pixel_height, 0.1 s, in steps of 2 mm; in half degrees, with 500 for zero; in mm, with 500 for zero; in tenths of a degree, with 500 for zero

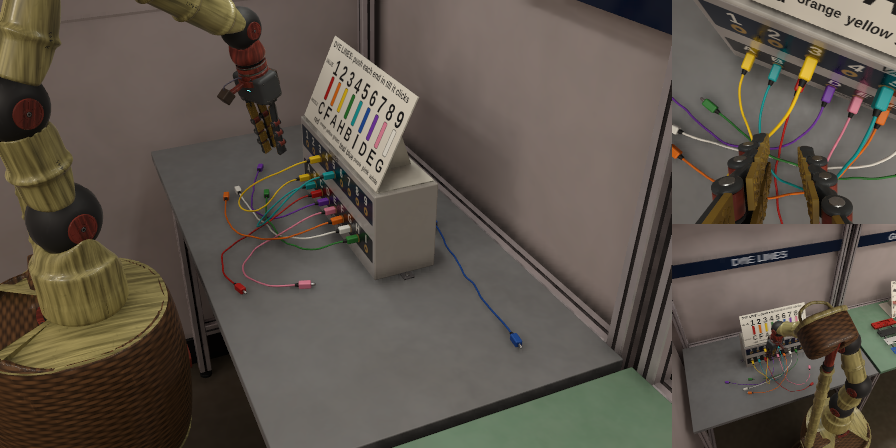R -154 678 1452, 16 97 16, 72 -1 -69, 24. Base. Camera 1737, -1 52 85, 100 3 0

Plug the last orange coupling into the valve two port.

R253136529499468503500 B500500500
